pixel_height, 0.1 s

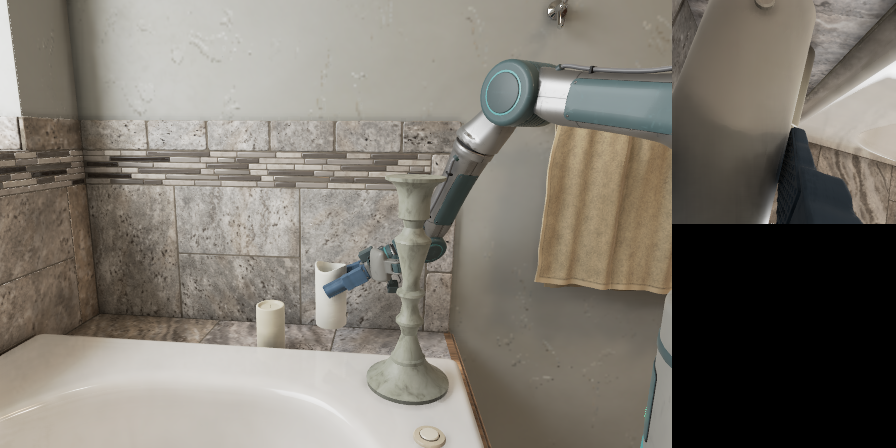R -11 349 977, -86 50 7, -9 0 -100, 76. Camera 461, 0 19 98, 100 -1 0

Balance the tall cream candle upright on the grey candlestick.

R330282126501500500483
